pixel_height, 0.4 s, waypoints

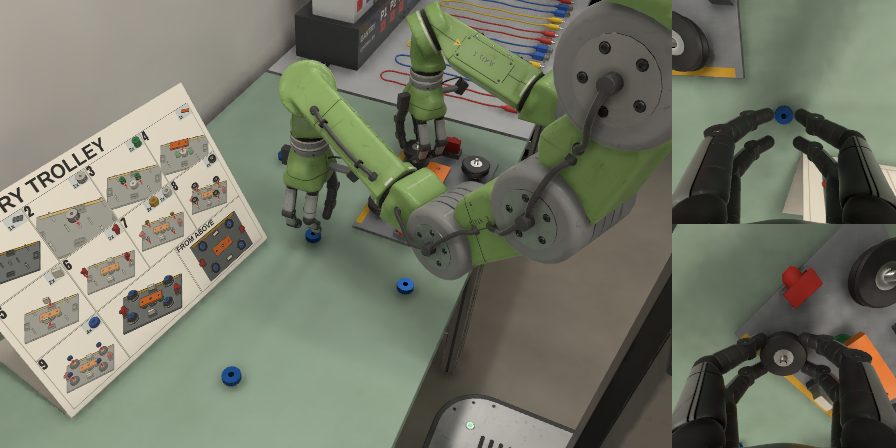R 167 752 999, 0 100 0, 40 0 -92, 33, tips 19 -25 145, 18 24 145, -18 25 145, -18 -26 145. L -38 731 776, 0 100 0, -42 0 -91, 21, tips 19 19 146, 18 -19 147, -18 -19 147, -18 19 147. Base. Camera 785, 0 69 72, 100 0 0

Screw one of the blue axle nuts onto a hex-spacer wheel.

R417148032500500500486t499511496i500485494m500483494r500517494 L312220044500500500499t500500500i500500500m500500500r500500500 B500500500
